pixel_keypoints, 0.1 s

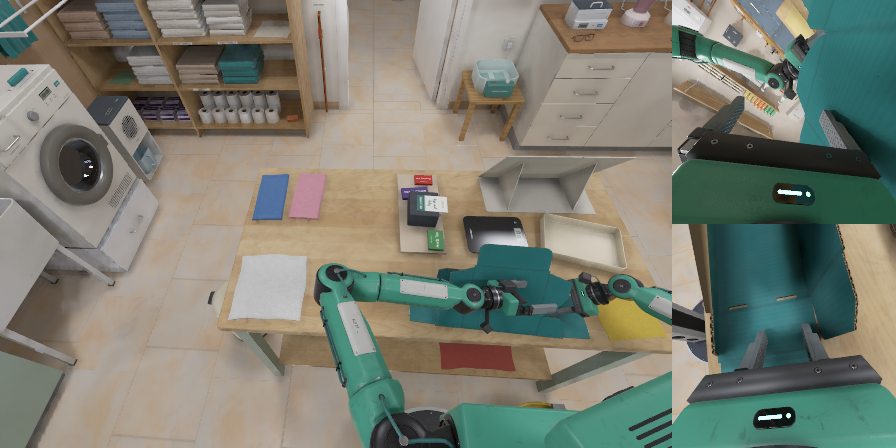R 709 264 1110, -61 39 69, 13 -81 57, 50. L 567 202 951, 99 -2 13, -13 -36 92, 110. Base. Camera 1988, -5 -58 -81

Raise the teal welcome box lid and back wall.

R750606507713637504707603509 L660625480686595478718647477
